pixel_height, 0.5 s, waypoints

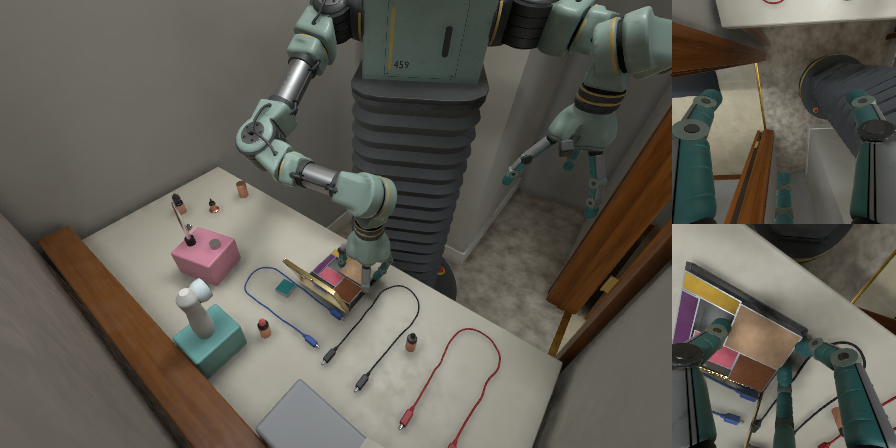R 50 624 484, 0 100 0, 78 0 -63, 62, tips 0 -72 147, 19 12 147, -19 12 146. L 397 392 515, 0 100 0, -97 0 22, 142, tips 0 82 147, 71 -41 147, -71 -41 147. Base. Camera 652, -2 68 73, 100 3 0

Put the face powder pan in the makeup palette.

R366277026500500500485t500505501i501497500m500497500 L554182260 B500500500
